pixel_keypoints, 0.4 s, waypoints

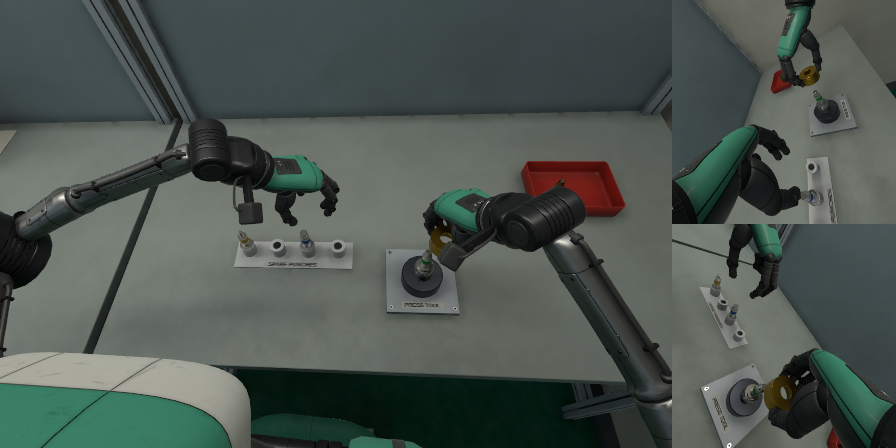R 182 29 621, 8 54 84, -45 -73 51, 41, tips 15 20 124, 21 76 125, 3 76 126, -13 69 122, -28 71 109. L -47 -18 655, 8 54 84, -92 37 -15, 47, tips 15 -16 124, 24 -77 125, 6 -78 125, -10 -40 66, -22 -39 59. Camera 725, -7 -54 -84

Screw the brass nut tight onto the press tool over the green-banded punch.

R603473548600548548583518533t504541485i499473493m502485495l500500500 L462416500454494500491472501t500500500i500500500m500500500r500500499l500500500
